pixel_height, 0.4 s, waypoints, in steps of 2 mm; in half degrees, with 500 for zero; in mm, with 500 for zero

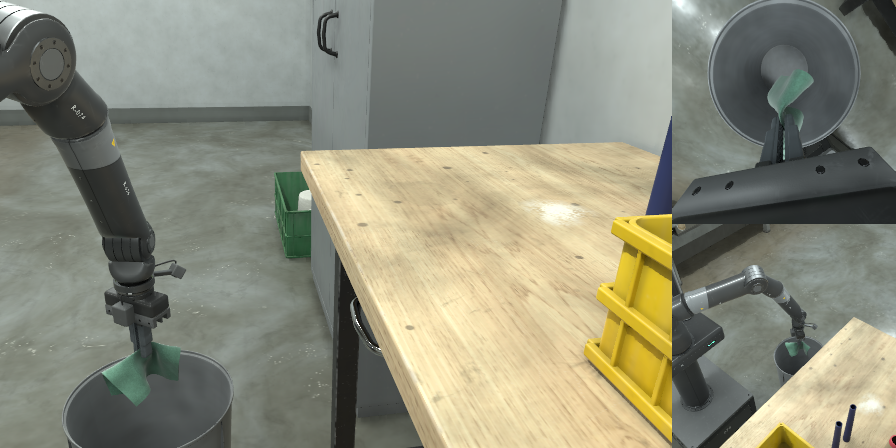R -350 629 891, 0 100 0, 91 0 -42, 5. Camera 1164, 1 38 92, 100 -2 0

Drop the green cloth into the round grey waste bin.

R142345271500500500540
